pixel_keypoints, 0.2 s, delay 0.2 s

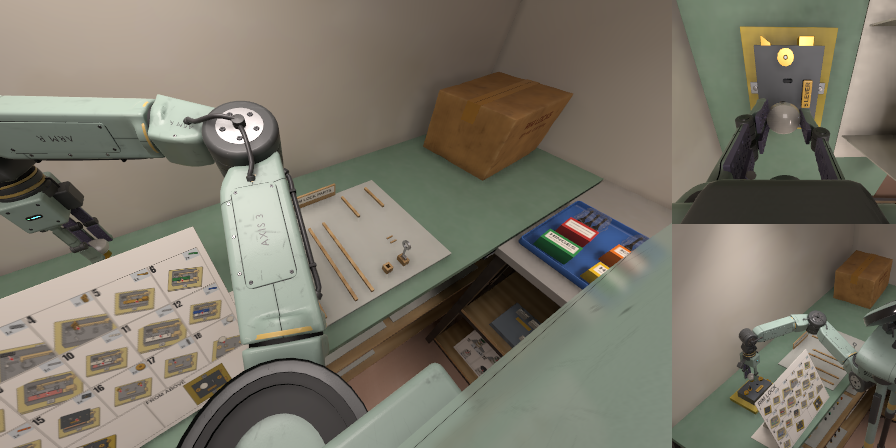R -485 44 485, 0 67 74, 51 64 -58, 39. Base. Head -30 48. Camera 534, 0 -67 -74

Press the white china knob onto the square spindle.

R198475505254527499252553510 B500500500
